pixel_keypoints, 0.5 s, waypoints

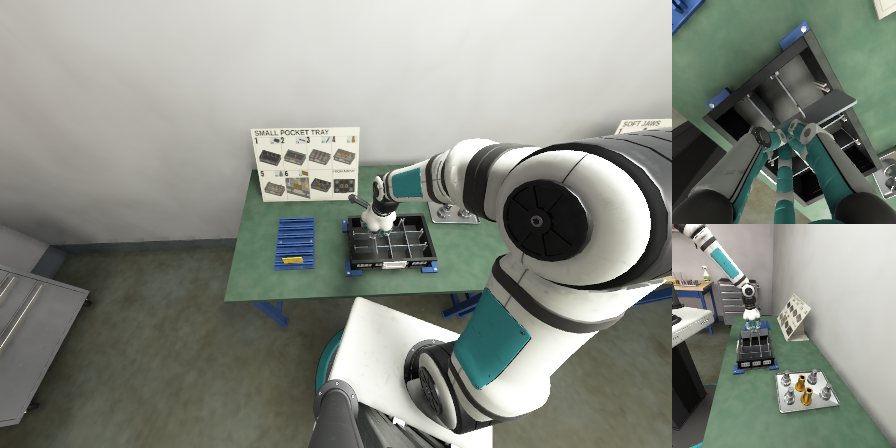R 129 23 780, -3 46 89, 100 -2 4, 2, tips 0 -2 145, 10 -2 148, 7 11 146, -6 11 146, -10 -2 149. Base. Camera 799, 0 -53 -85

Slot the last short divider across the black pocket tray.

R542483522530512514540510514t500521484i469509474m488476482r512475481l533509472
